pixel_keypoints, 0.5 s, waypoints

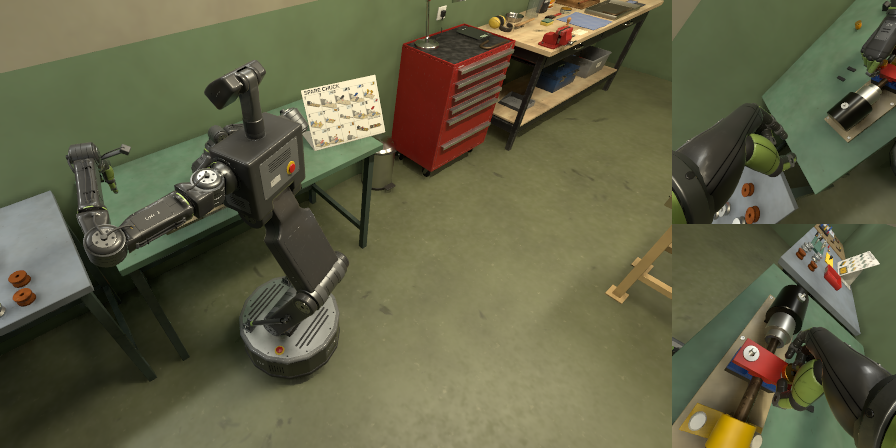R -555 -171 1649, 0 70 71, -79 44 -43, 20, tips 14 22 107, 17 70 108, 6 44 74, -10 40 66, -21 40 59. L -746 -127 1288, 0 70 71, 49 62 -61, 13, tips 15 -27 124, 15 -67 125, 6 -43 74, -10 -40 66, -21 -39 59. Base. Camera 1980, 0 -71 -71

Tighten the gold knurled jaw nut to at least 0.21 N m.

R364402505374435503368438506t503503499i500501500m500500499r500500500l500500500 L262399499280448496277438501t500500500i500500500m500500500r500500500l501500499 B500500501
